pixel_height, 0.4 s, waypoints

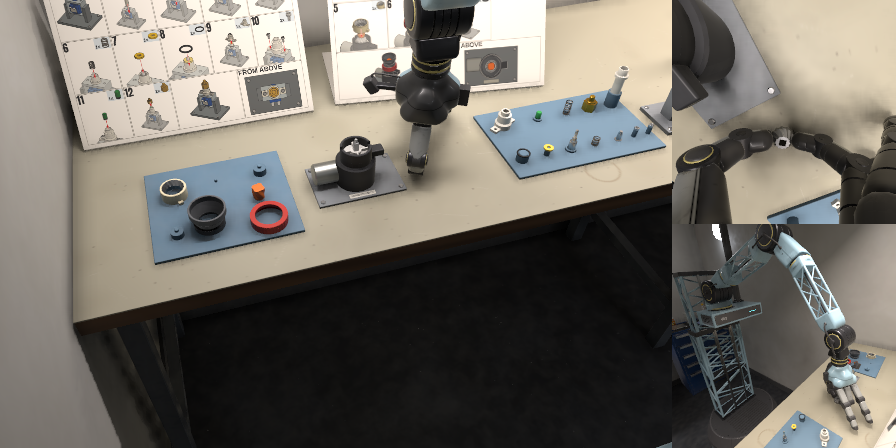R 144 687 815, 1 100 4, 23 -4 97, 22, tips 0 -26 159, 30 124 157, 0 20 161, -30 124 157. Base. Camera 693, 0 73 69, 100 0 0

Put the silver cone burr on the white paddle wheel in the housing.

R419150014500500500485t500502498i500493506m500492496r500490508 B500500500
